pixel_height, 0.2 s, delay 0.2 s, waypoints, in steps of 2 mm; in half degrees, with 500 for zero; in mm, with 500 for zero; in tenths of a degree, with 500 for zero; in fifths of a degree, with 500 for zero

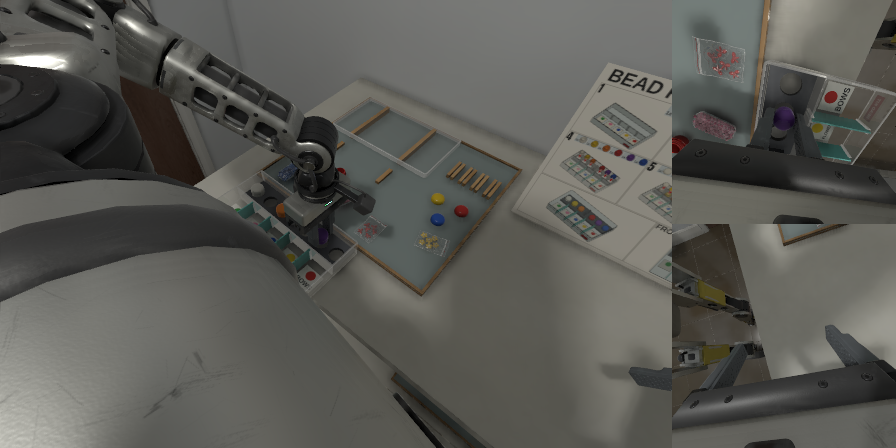R 310 396 40, -35 86 36, 71 0 70, 110. L -29 497 356, 1 100 0, -68 0 -73, 27. Base. Head 50 53. Camera 1339, 0 80 61, 100 0 0

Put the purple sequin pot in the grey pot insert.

R628420471500501501500 L320237413500500500493 B500500500
